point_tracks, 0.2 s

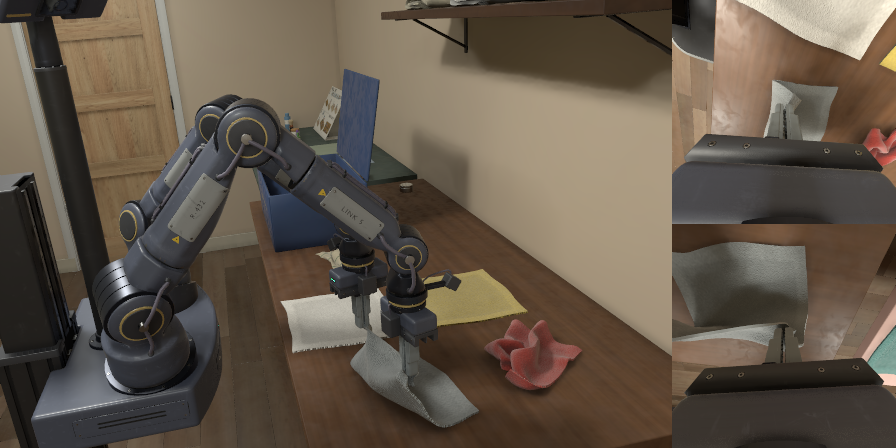R 131 251 1051, 8 94 33, 44 26 -86, 3. L 53 197 1219, 8 94 33, 90 -21 39, 2. Base. Camera 711, -8 -94 -33
0: (406.3, 304.3, 1.012)
1: (405.6, 362.2, 1.061)
2: (412.8, 368.4, 1.041)
10: (357.2, 265.6, 1.179)
11: (365.9, 317.9, 1.223)
12: (356.4, 320.9, 1.215)
base: (0.000, 0.000, 0.000)

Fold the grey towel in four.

0: (414.3, 301.9, 1.018)
1: (413.5, 359.6, 1.067)
2: (420.3, 365.4, 1.048)
10: (364.4, 263.8, 1.187)
11: (372.6, 315.9, 1.231)
12: (363.7, 318.7, 1.223)
